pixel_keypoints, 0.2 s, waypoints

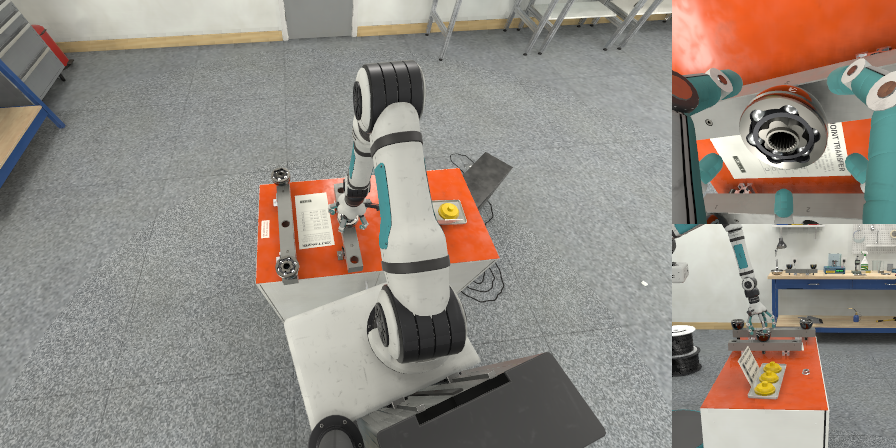R 52 -35 1088, -4 32 95, -89 42 -18, 112, tips 0 -62 146, 61 -20 146, 38 52 146, -38 52 146, -62 -20 146. Base. Camera 1062, 0 -52 -85

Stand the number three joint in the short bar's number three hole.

R514471526523480522498498525t500504500i489504500m493491500r507491500l511504500 B500500500
